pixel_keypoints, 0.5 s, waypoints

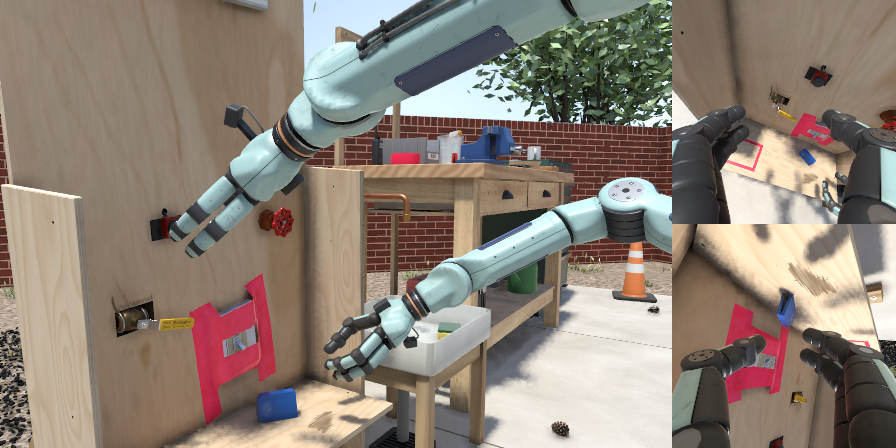R 0 270 1034, -83 55 7, 16 35 -93, 46, tips 0 -35 176, 15 33 178, -15 33 178. L -176 -11 723, -68 50 54, 30 -48 82, 100, tips 0 63 177, 15 -60 178, -15 -60 178. Camera 477, 1 -100 -7

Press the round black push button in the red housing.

R557643488505678485510703490t500500500i500501500m500500500 L426417501396460503352521497t500500500i500500500m500500500
